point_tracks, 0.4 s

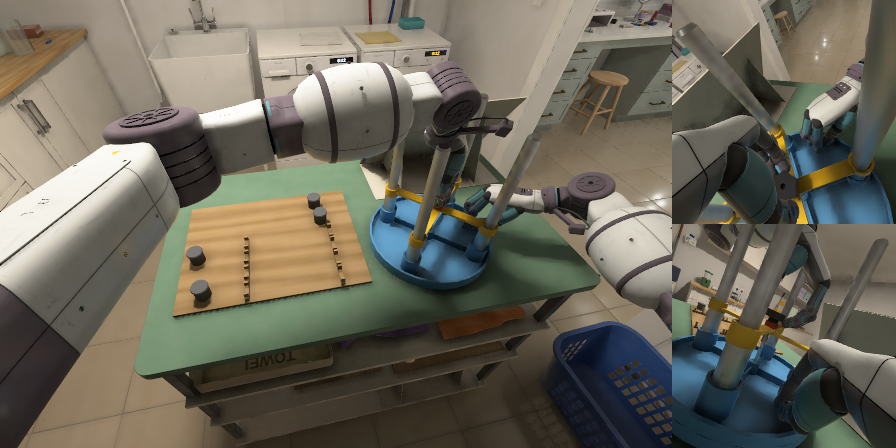R 359 0 811, -46 56 69, -76 -65 2, 0, tips 20 56 151, 30 65 155, 6 62 152. L 246 -70 706, -4 85 52, -43 45 -78, 38, tips 20 -26 153, 30 -85 154, 6 -85 154. Base. Head 6 46. Camera 618, 0 -70 -72
0: (508.5, 195.0, 0.728)
1: (472.9, 225.5, 0.811)
2: (467.2, 220.7, 0.811)
3: (0.020, 0.056, 0.151)
4: (0.030, 0.065, 0.155)
5: (0.006, 0.062, 0.152)
10: (454.0, 141.4, 0.644)
11: (439.1, 197.7, 0.683)
12: (443.1, 188.2, 0.729)
13: (0.020, -0.026, 0.153)
14: (0.030, -0.085, 0.154)
15: (0.006, -0.085, 0.154)
base: (0.000, 0.000, 0.000)
head: (0.101, 0.799)

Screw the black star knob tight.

0: (506.1, 198.4, 0.737)
1: (471.5, 228.7, 0.819)
2: (465.7, 223.9, 0.819)
3: (0.026, 0.085, 0.136)
4: (0.029, 0.040, 0.142)
5: (0.007, 0.053, 0.148)
10: (458.4, 142.7, 0.644)
11: (437.5, 195.8, 0.694)
12: (444.8, 190.8, 0.722)
13: (0.024, -0.055, 0.145)
14: (0.029, -0.069, 0.150)
15: (0.007, -0.076, 0.152)
